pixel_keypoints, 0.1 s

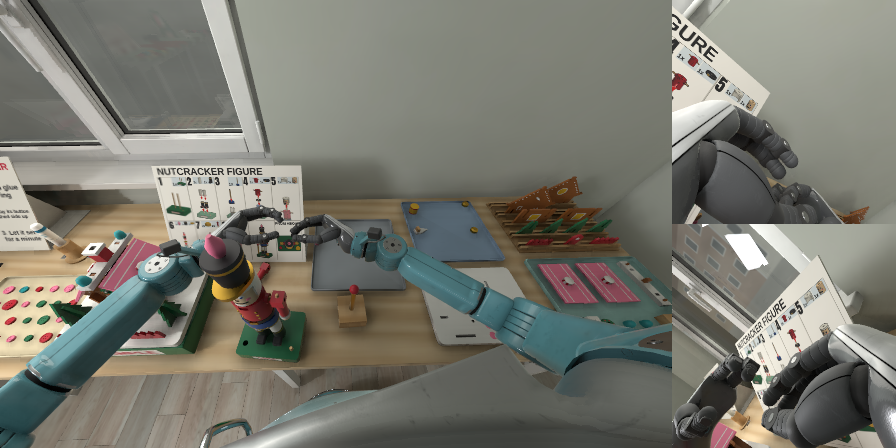R -92 27 531, -95 22 -22, -31 -68 67, 1, tips 15 40 123, 24 55 125, 6 57 125. L -136 4 498, 100 -2 2, 3 74 -67, 36, tips 15 -21 124, 24 -72 125, 7 -72 125. Base. Head -16 48. Camera 624, 0 -67 -74

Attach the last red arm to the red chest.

R508499500461522496459509505t500497502i500502501m500500501 L384503500436513505440489496t500500500i500500500m500500499
